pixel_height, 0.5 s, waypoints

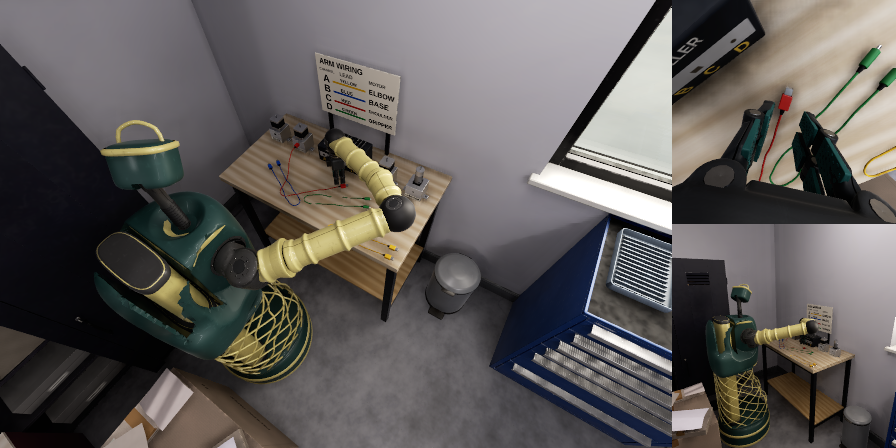R -75 1122 1012, 0 100 0, 14 0 -99, 36. Base. Camera 1201, -7 83 55, 100 8 0

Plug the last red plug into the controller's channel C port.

R338184021500504500500 B500500500
